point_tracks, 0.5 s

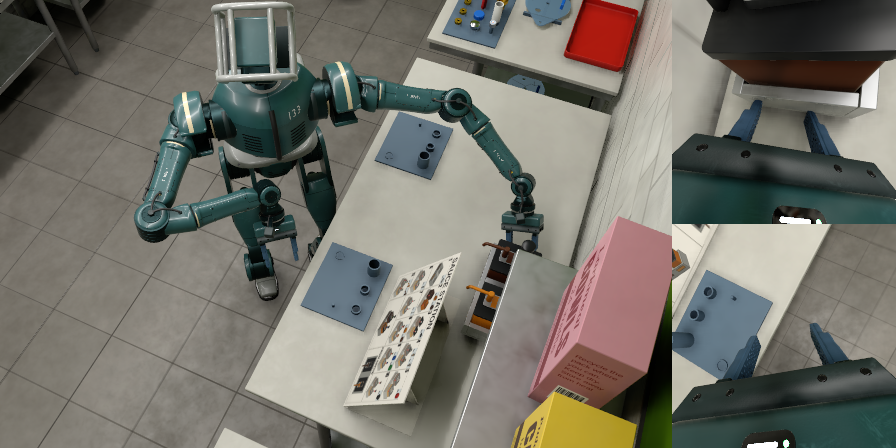R -153 99 1752, 15 87 46, -97 23 -12, 70. L 550 86 1844, 6 95 29, -83 -11 54, 60. Base. Camera 1679, -2 -51 -86
0: (272.6, 220.8, 1.697)
1: (296.3, 254.4, 1.758)
2: (265.1, 261.9, 1.747)
10: (521.6, 213.3, 1.809)
11: (507.4, 250.3, 1.866)
12: (534.2, 254.0, 1.822)
base: (0.000, 0.000, 0.000)

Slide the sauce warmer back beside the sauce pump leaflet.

0: (272.3, 221.7, 1.697)
1: (296.2, 255.2, 1.758)
2: (265.0, 262.7, 1.747)
10: (517.3, 222.8, 1.795)
11: (502.2, 260.4, 1.847)
12: (529.2, 264.4, 1.804)
